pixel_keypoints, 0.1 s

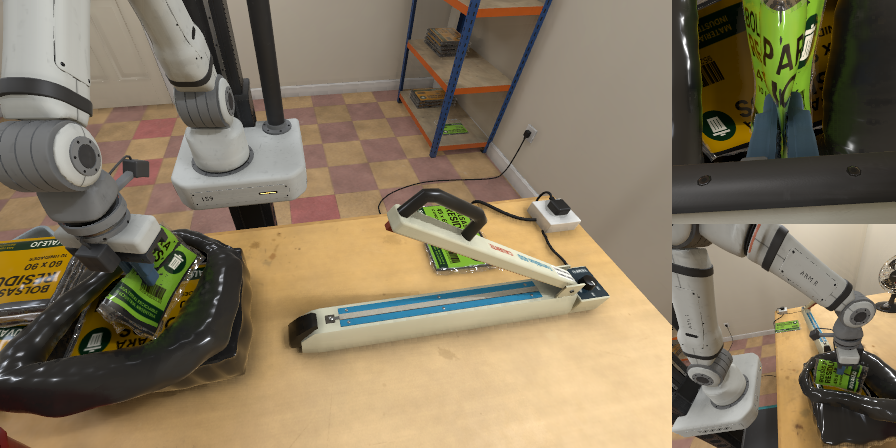R -295 80 487, -1 67 74, 99 8 -6, 5. Camera 605, 0 -67 -74

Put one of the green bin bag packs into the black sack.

R280520549309589539327590541
